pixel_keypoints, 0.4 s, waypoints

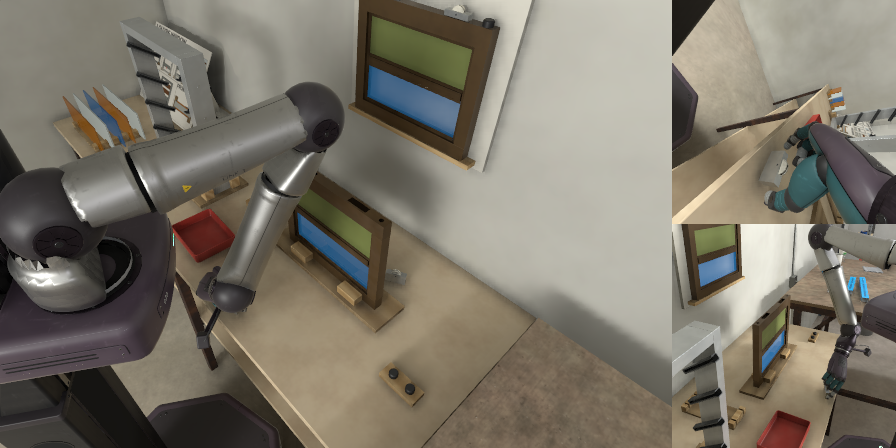R -251 179 998, 20 39 90, -89 -32 34, 45, tips 15 6 125, 15 88 125, 6 44 74, -10 40 66, -21 39 59. Camera 845, 0 -73 -68

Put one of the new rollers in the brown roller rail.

R367594500402621501381607499t500504500i500492500m500500500r500501500l500500500
